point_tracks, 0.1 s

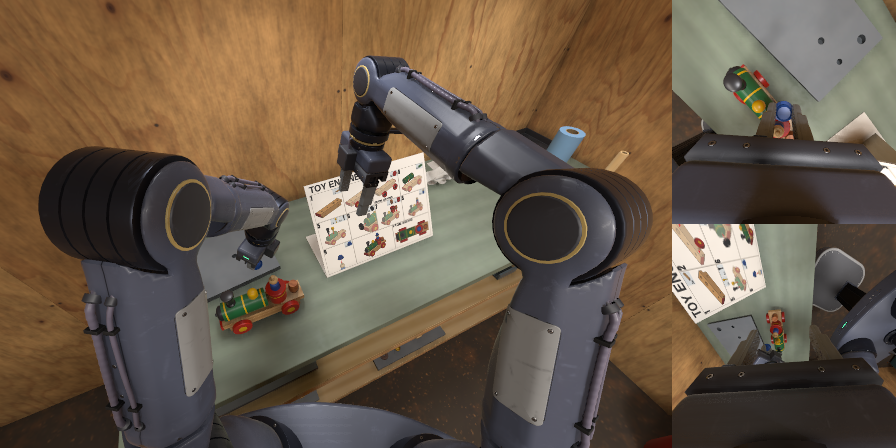R 35 -55 580, -16 73 66, 41 66 -63, 72. L -207 93 714, -32 56 76, 34 -68 65, 22. Base. Camera 770, 0 -69 -72
0: (365.2, 142.7, 0.500)
1: (342.3, 183.5, 0.609)
2: (362.5, 210.3, 0.551)
10: (259.2, 234.4, 0.623)
11: (258.0, 253.3, 0.728)
12: (249.4, 265.9, 0.701)
base: (0.000, 0.000, 0.000)

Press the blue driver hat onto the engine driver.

0: (365.2, 142.8, 0.500)
1: (342.3, 183.4, 0.609)
2: (362.5, 210.3, 0.551)
10: (271.9, 238.1, 0.607)
11: (266.8, 260.4, 0.705)
12: (262.7, 266.6, 0.692)
